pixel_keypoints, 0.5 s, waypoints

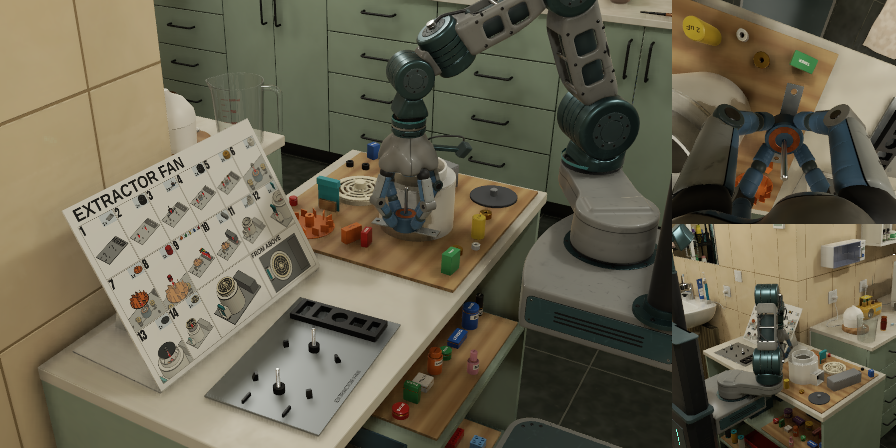R 128 -18 1499, 2 88 47, -85 26 -45, 41, tips 0 -29 157, 30 0 157, 0 31 157, -31 0 157. Base. Camera 797, -1 -88 -47

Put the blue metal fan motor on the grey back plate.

R529431402534519410523539402t500515494i476500489m500477489r524500489 B500500500
